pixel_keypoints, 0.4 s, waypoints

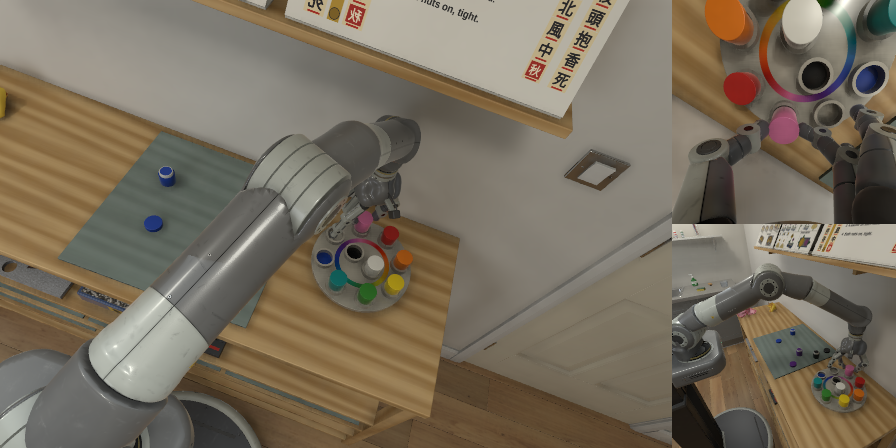R 76 -20 1058, -16 54 82, -94 16 -29, 35, tips 0 -31 175, 30 95 176, 0 27 178, -30 95 177. Base. Camera 926, 19 -53 -82

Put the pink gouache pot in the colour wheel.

R538448506535489504520492508t500514496m500481494r500500500 B500500500
